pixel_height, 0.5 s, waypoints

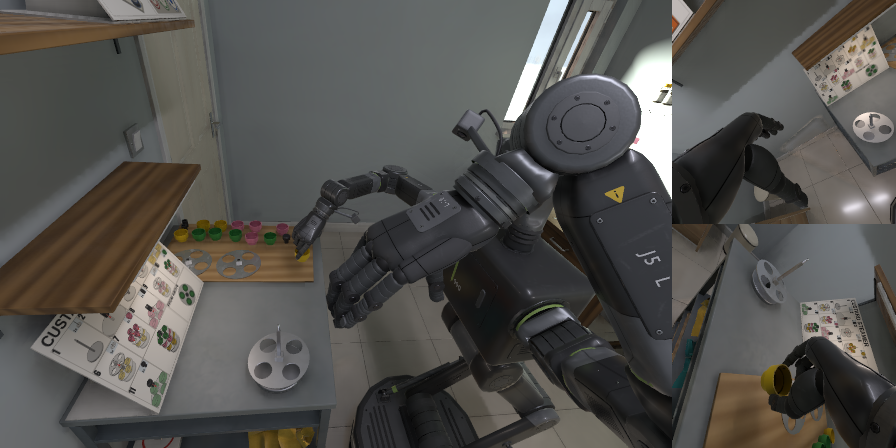R -53 652 789, -32 94 13, -40 0 -92, 28, tips 15 17 124, 15 76 126, 6 44 64, -10 42 56, -22 41 51. L 82 254 239, 0 100 0, 99 0 16, 96, tips 15 12 123, 21 -106 124, 4 -106 125, -13 -107 122, -28 -104 102. Base. Camera 783, 5 56 83, 100 -9 0

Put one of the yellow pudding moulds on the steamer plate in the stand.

R301267169500500500485t500510499i501489499m500501499r499501499l500501499 L387295529
